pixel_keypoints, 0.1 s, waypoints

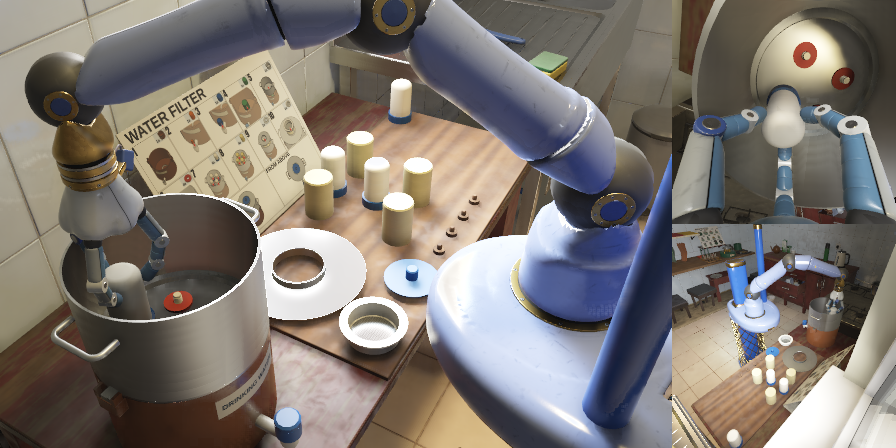R -263 67 793, 1 79 61, 84 33 -44, 44, tips 0 -30 146, 25 14 146, -26 16 146. Base. Camera 805, -1 -79 -62

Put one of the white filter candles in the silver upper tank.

R262463500272571496299593504t501509497i486493495m512492496 B500500500
